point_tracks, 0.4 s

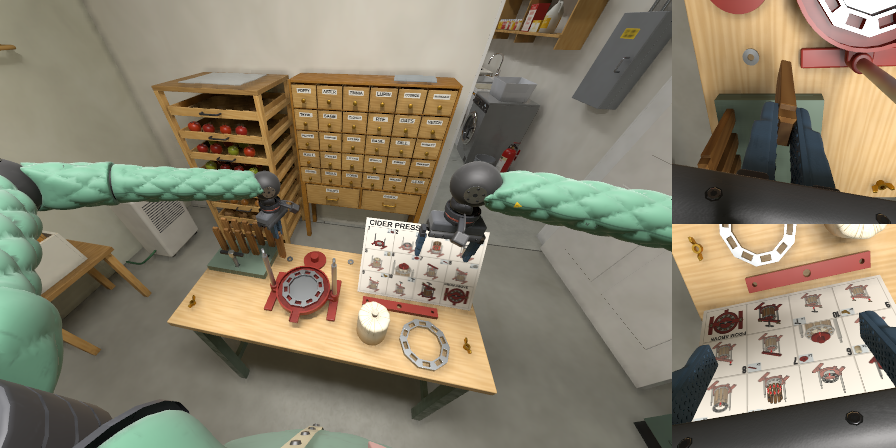R 275 77 582, 0 74 67, -99 -11 13, 110. L -216 35 829, 0 74 68, -41 62 -67, 11. Camera 800, 0 -74 -67
0: (457.4, 217.4, 0.502)
1: (467.2, 255.8, 0.574)
2: (414.9, 249.2, 0.591)
10: (270.3, 207.2, 0.748)
11: (274.1, 235.3, 0.818)
12: (279.0, 229.9, 0.839)

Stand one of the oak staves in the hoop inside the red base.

0: (457.2, 217.1, 0.502)
1: (467.0, 255.5, 0.574)
2: (414.7, 249.0, 0.591)
10: (293.7, 214.4, 0.703)
11: (295.9, 242.3, 0.778)
12: (300.0, 239.0, 0.790)
